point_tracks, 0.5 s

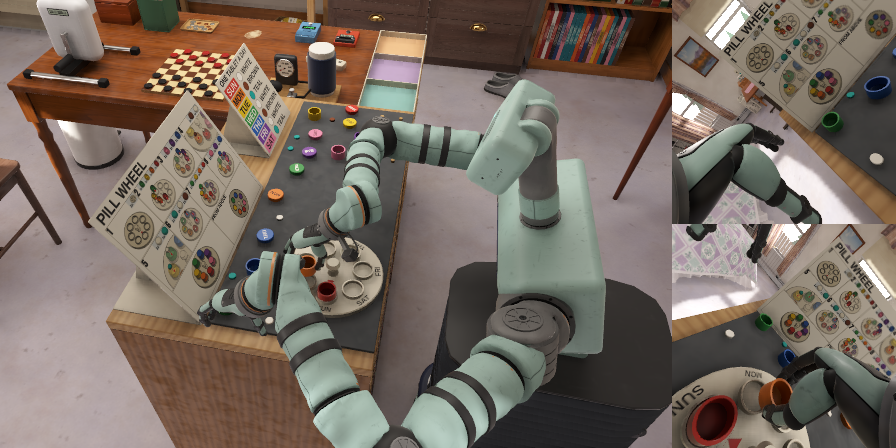R -59 83 1053, -1 69 73, -98 -14 12, 31, tips 13 18 104, 18 60 105, 4 62 105. L -175 175 897, -1 70 71, 96 20 -18, 81, tips 13 10 103, 18 -89 104, 3 -89 105. Camera 881, 1 -70 -72
0: (304.1, 223.0, 0.966)
1: (318.1, 265.3, 1.050)
2: (293.9, 261.5, 1.056)
3: (0.013, 0.018, 0.104)
4: (0.018, 0.060, 0.105)
5: (0.004, 0.062, 0.105)
10: (224.9, 280.9, 0.811)
11: (261.9, 330.4, 0.888)
12: (208.3, 316.9, 0.906)
13: (0.013, 0.010, 0.103)
14: (0.018, -0.089, 0.104)
15: (0.003, -0.089, 0.105)

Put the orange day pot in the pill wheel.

0: (303.0, 231.8, 0.964)
1: (313.2, 273.3, 1.049)
2: (295.9, 270.9, 1.052)
3: (0.014, 0.032, 0.101)
4: (0.017, 0.052, 0.103)
5: (0.004, 0.056, 0.103)
10: (225.1, 280.6, 0.811)
11: (262.0, 330.1, 0.888)
12: (208.5, 316.6, 0.906)
